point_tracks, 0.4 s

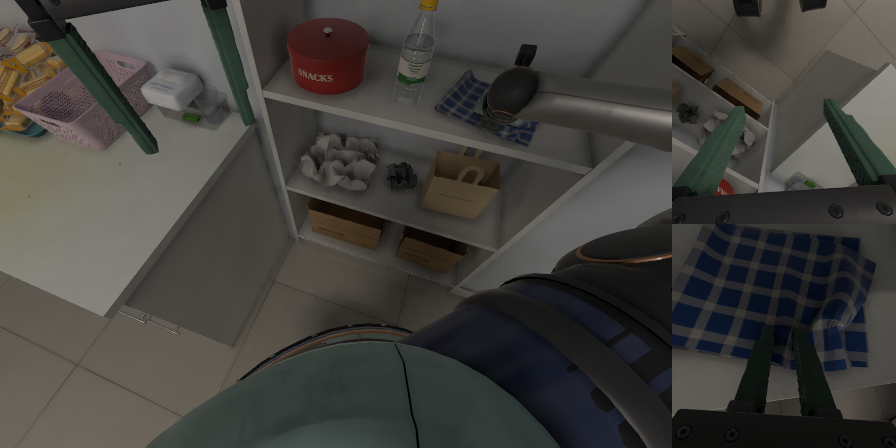R 348 -231 622, 37 -16 91, 85 45 -27, 20. L -129 -93 259, 0 51 86, -91 36 -21, 80. Head -25 59. Camera 1286, 0 -51 -86
0: (499.8, 107.8, 0.512)
1: (481.9, 116.4, 0.627)
2: (499.9, 122.6, 0.616)
10: (103.1, -53.1, 0.155)
11: (139.0, 138.9, 0.248)
12: (248.2, 108.0, 0.269)
head: (-0.435, 1.037)

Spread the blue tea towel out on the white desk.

0: (499.8, 107.8, 0.512)
1: (482.6, 116.6, 0.627)
2: (499.2, 122.4, 0.617)
